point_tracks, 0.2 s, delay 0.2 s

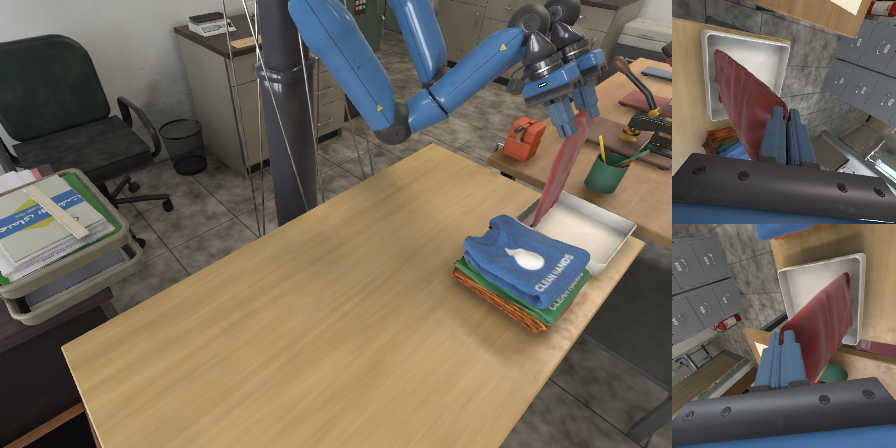R 480 -196 800, 46 87 19, -49 7 87, 3. L 560 -244 852, 37 92 14, 55 -10 -83, 6. Base. Camera 650, 0 -75 -66
0: (545.7, 74.0, 0.778)
1: (571.9, 126.8, 0.790)
2: (560.6, 130.0, 0.811)
10: (573.0, 59.5, 0.836)
11: (595.1, 110.5, 0.841)
12: (582.1, 114.5, 0.863)
base: (0.000, 0.000, 0.000)

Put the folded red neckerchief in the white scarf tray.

0: (552.8, 80.0, 0.772)
1: (576.8, 133.8, 0.789)
2: (566.4, 136.2, 0.807)
10: (579.5, 64.9, 0.831)
11: (600.5, 116.6, 0.839)
12: (587.1, 120.2, 0.861)
base: (0.000, 0.000, 0.001)
